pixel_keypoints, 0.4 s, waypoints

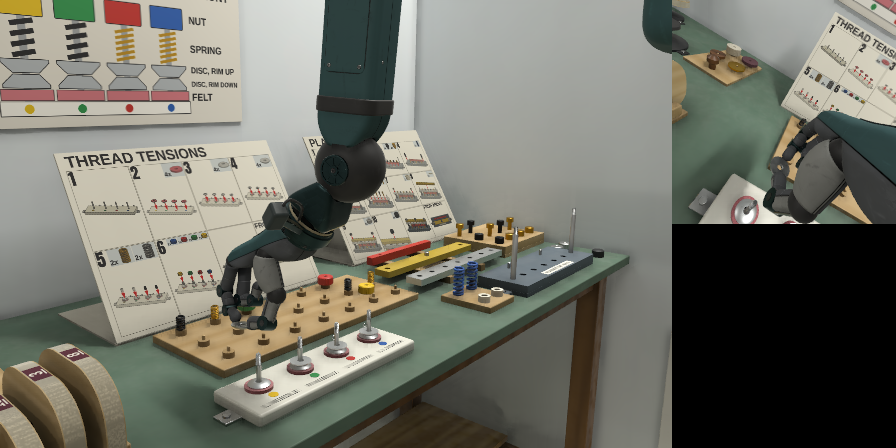R -110 125 714, -17 98 4, -70 -15 70, 10, tips 17 29 107, 18 63 108, 7 44 67. Camera 341, 0 -98 -20

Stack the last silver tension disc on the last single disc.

R437532461429690462414680458t500501499i500497499m500500500
